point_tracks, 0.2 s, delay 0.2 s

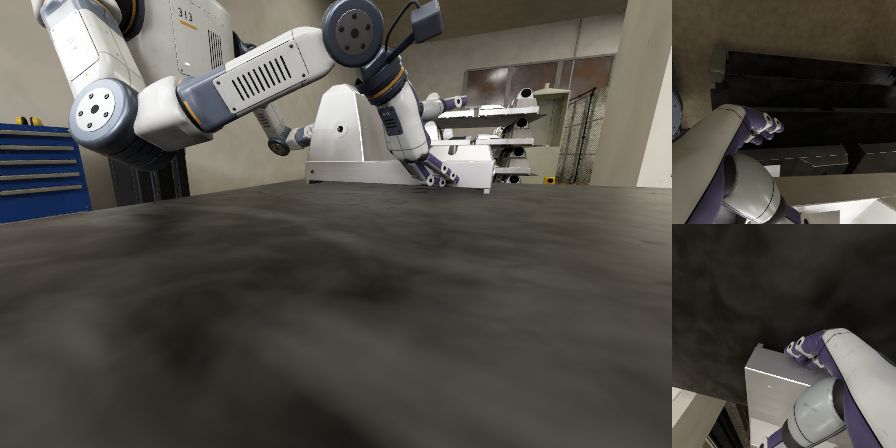R 186 -129 438, 87 -2 49, -7 98 18, 96, tips 15 -12 123, 21 106 124, 4 106 126, -13 105 122, -28 104 102. L 111 -186 856, 40 35 -84, 6 -93 -36, 96, tips 15 12 123, 21 -106 124, 4 -106 125, -13 -107 122, -28 -104 102. Base. Camera 767, 0 -97 -24
0: (395.0, 129.5, 0.379)
1: (459.3, 101.0, 0.428)
2: (448.3, 177.7, 0.449)
3: (0.015, -0.012, 0.123)
4: (0.021, 0.106, 0.124)
5: (0.004, 0.106, 0.126)
6: (-0.013, 0.105, 0.122)
7: (-0.028, 0.104, 0.102)
10: (353.2, 156.2, 0.957)
11: (373.2, 142.5, 0.834)
12: (369.3, 180.9, 0.877)
13: (0.015, 0.012, 0.123)
14: (0.021, -0.106, 0.124)
15: (0.004, -0.106, 0.125)
16: (-0.013, -0.107, 0.122)
17: (-0.028, -0.104, 0.102)
base: (0.000, 0.000, 0.000)

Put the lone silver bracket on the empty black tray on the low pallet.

0: (397.5, 129.9, 0.387)
1: (460.5, 99.6, 0.434)
2: (449.7, 175.3, 0.458)
6: (-0.017, 0.098, 0.124)
10: (352.8, 156.8, 0.958)
11: (372.8, 143.2, 0.836)
12: (368.9, 181.5, 0.878)
